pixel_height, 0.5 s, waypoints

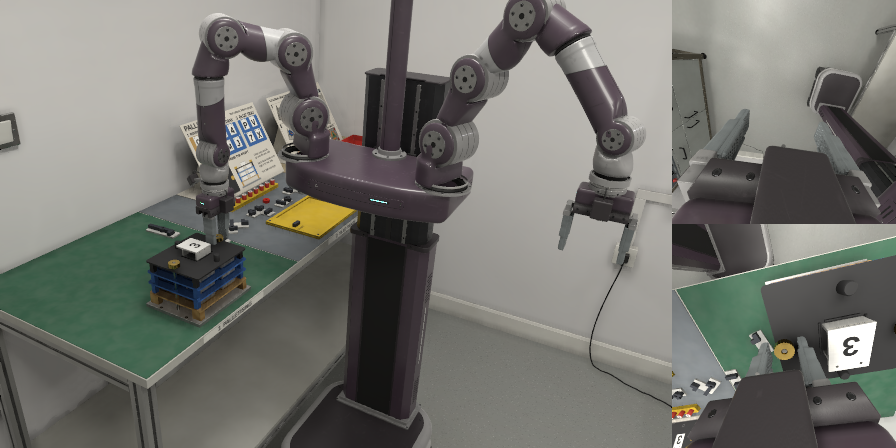R -280 672 1318, 0 100 -1, -49 -1 -87, 38. L 509 494 967, 0 100 0, -88 0 48, 94. Base. Camera 817, 2 43 90, 100 -4 0

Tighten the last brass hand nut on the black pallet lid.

R216235145500446500500 L590248324 B500500500
